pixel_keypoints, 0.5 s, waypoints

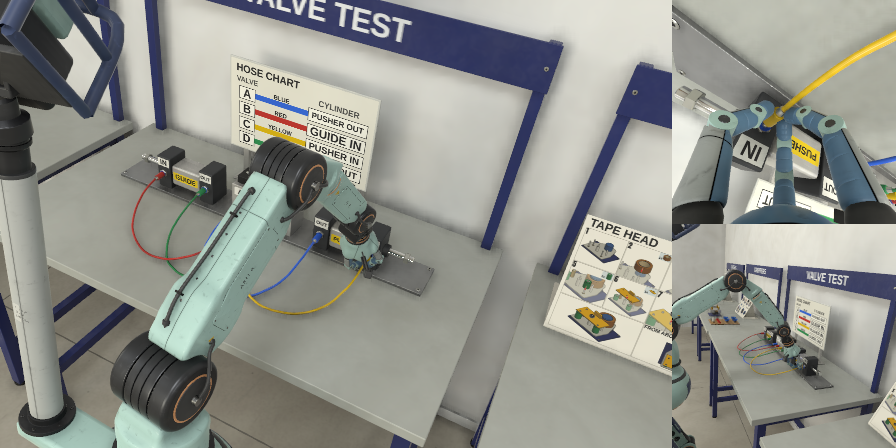R 67 96 1493, 10 47 87, -95 -21 23, 9, tips 0 -21 149, 7 5 146, -7 5 146. Base. Camera 1032, 11 -79 -60

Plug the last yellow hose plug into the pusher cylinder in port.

R521523500528556501521553500t500529487i487486489m513491492 B500500500
